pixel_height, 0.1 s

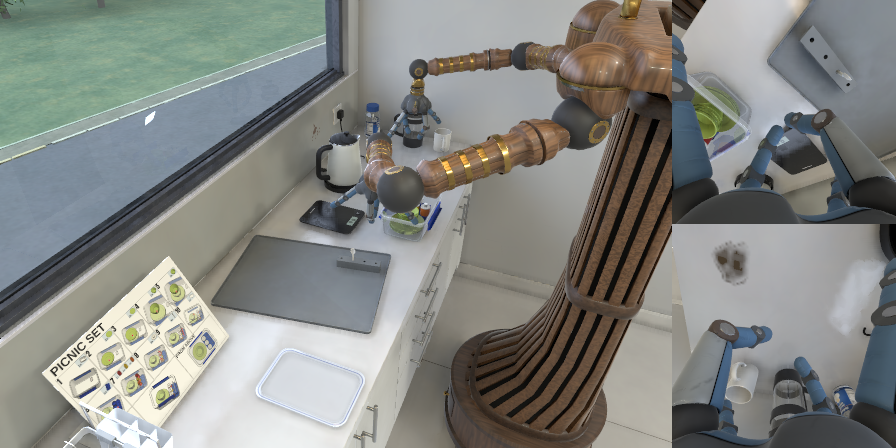R 333 933 2030, 0 100 -2, -55 2 84, 53, tips 0 -37 179, 146 0 158, 0 36 179, -146 0 157. L 111 955 1401, -4 100 8, -30 7 -95, 9, tips 0 14 179, 145 0 158, 0 -14 179, -143 0 160. Base. Camera 1102, -1 57 82, 100 2 0

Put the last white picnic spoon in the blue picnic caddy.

R413132168500500500501t500500500i501500500m500500500r500500500 L362223145501497501499t500500500i500500500m500500499r496500496 B500500500
